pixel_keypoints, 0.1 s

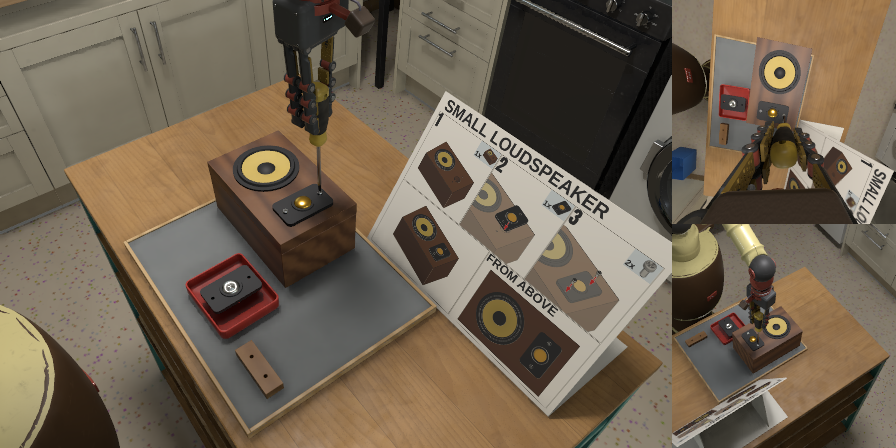R -30 -165 828, 0 67 74, 64 -56 52, 31. Camera 803, 0 -67 -74

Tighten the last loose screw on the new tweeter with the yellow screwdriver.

R476218500475344499482319500
